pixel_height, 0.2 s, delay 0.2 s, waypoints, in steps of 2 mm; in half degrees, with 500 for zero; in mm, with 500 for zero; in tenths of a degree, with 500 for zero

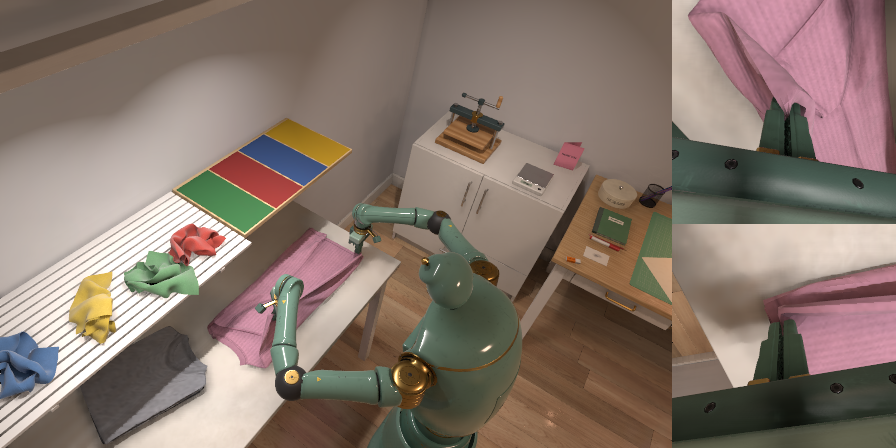R 207 1464 1329, 0 100 0, -55 0 -83, 2. L -98 1375 926, -22 96 16, -30 -22 93, 3. Base. Camera 2302, 5 70 71, 100 -8 0

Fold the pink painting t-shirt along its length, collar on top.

R357249419500501500498 L275315464500500500499 B523501500
